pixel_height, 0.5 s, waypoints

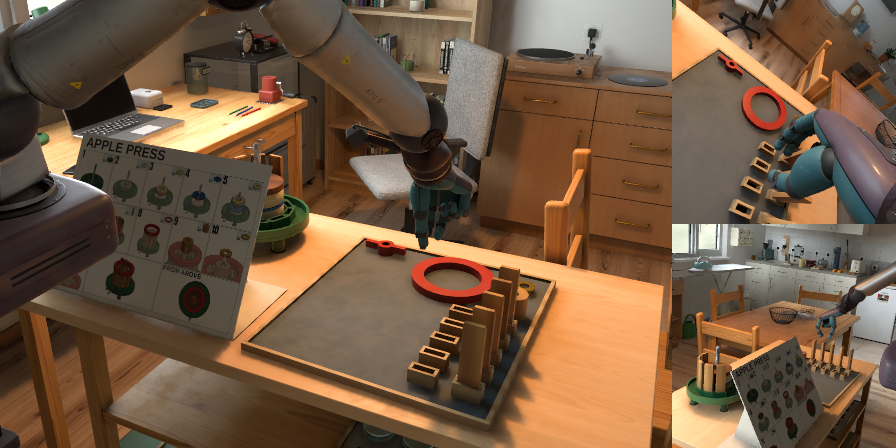R 148 446 945, 0 100 -1, 48 1 88, 25, tips 15 27 125, 24 66 125, 7 66 125, -10 40 66, -21 39 59. Base. Camera 651, 0 41 91, 100 -1 0

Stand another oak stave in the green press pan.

R478302170501498500501t500500500i500500500m500500500r500500499l500500500 B500500500
